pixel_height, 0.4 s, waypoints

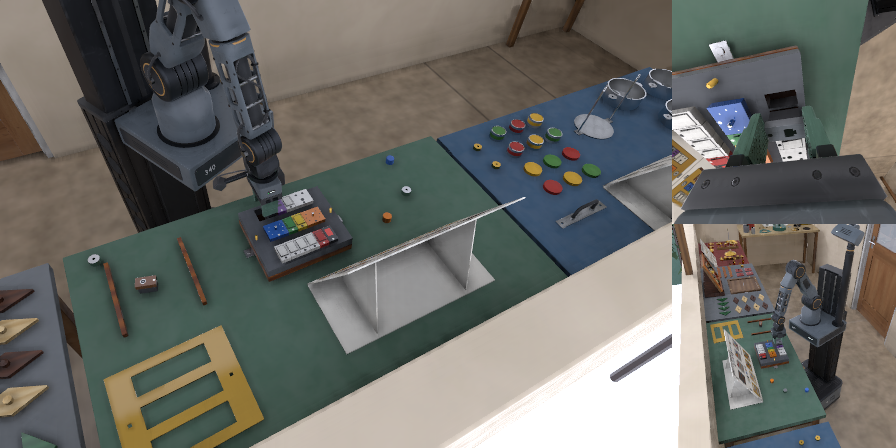R -120 835 731, 0 100 1, -47 0 88, 44. Base. Camera 919, 5 78 63, 100 -6 0

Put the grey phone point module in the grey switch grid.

R266208059500500500492
